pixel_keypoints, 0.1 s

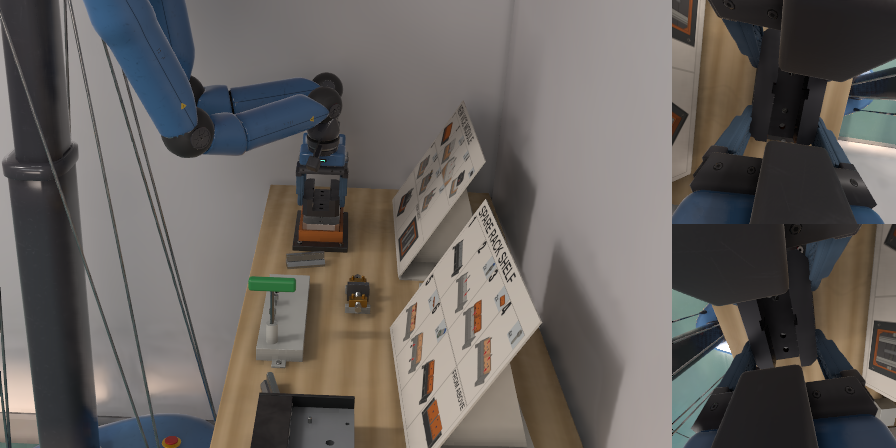R -32 -55 1964, -3 85 53, 100 4 0, 80. L -31 -81 2040, -4 100 4, -100 -4 0, 80. Base. Camera 1700, 4 -91 -40

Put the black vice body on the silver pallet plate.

R486389500464461500505463500 L487367500465445500504447500 B500500500
